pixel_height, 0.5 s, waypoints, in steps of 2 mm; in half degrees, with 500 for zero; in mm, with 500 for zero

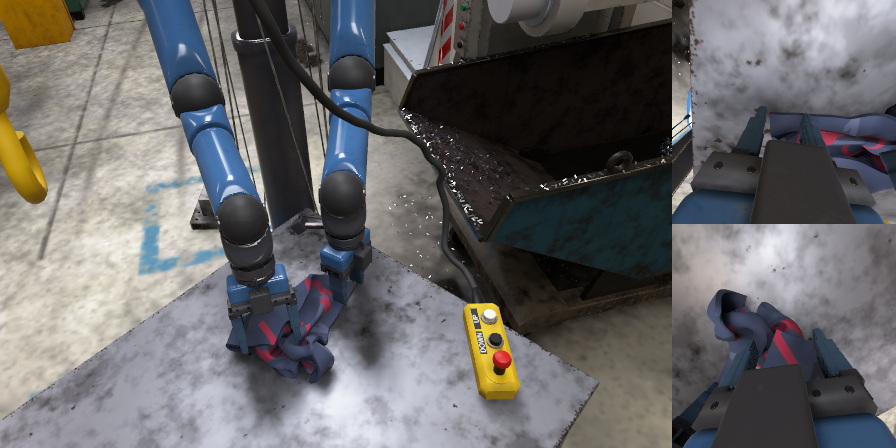R -157 718 522, 7 96 -27, -97 0 -25, 79. L -24 746 651, 0 100 -1, -55 -1 -84, 49. Camera 1623, -4 67 74, 100 6 0

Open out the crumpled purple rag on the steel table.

R269336452500500500500 L350286439501500500496
